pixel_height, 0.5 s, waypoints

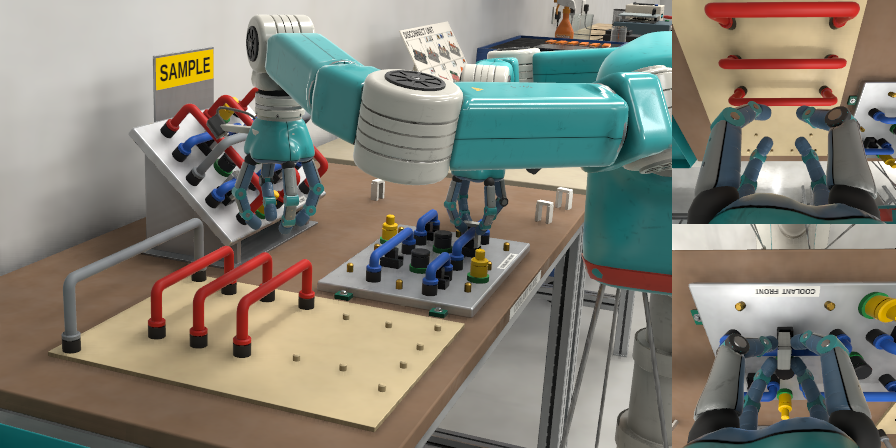R 229 416 1479, 0 100 0, -93 0 -36, 23, tips 0 -18 122, 19 0 122, 0 19 122, -19 0 122. L -61 331 1176, 0 100 0, -36 0 93, 41, tips 0 27 123, 28 0 123, 0 -28 123, -28 0 123. Base. Camera 477, 1 27 96, 100 -3 0

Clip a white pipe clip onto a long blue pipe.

R473222063500500500512t500494501i505500501m500506501r494500501 L277217146500500500501t500500500i500500500m500500500r500500500
